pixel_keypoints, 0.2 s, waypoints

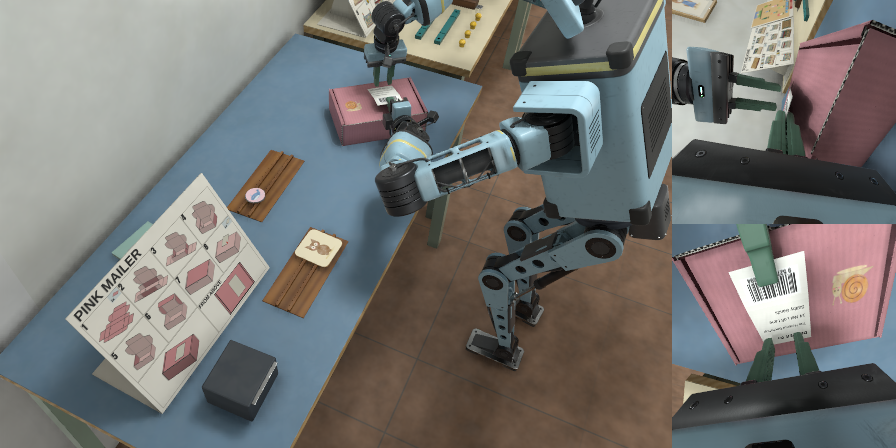R 137 -419 1807, -1 60 80, -97 18 -14, 28. L 155 -348 1764, -21 -66 72, 3 74 68, 0. Base. Camera 2041, 0 -64 -77

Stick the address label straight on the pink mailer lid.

R549238504 L565354502553322501553317504
